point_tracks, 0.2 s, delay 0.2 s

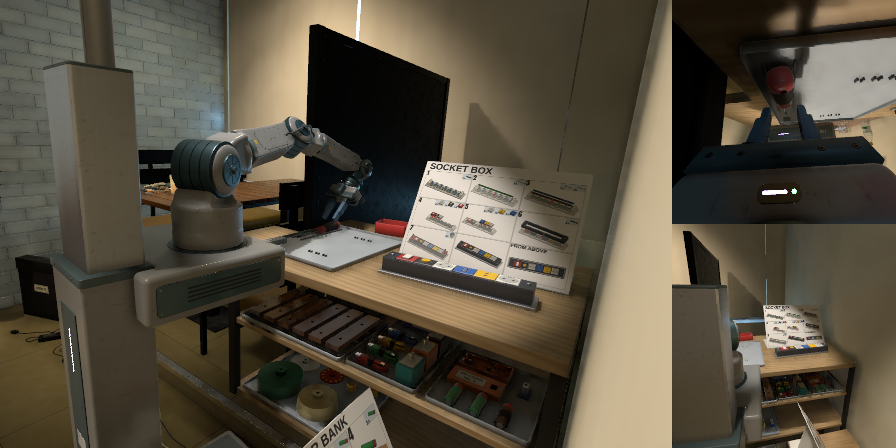R -18 -27 1311, -48 79 -39, 78 18 -60, 37. Base. Camera 323, 5 -97 -22
0: (346.1, 188.7, 1.357)
1: (323.3, 213.8, 1.328)
2: (336.1, 216.5, 1.294)
base: (0.000, 0.000, 0.000)

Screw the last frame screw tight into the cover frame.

0: (346.0, 192.0, 1.360)
1: (323.2, 217.1, 1.331)
2: (336.0, 220.0, 1.297)
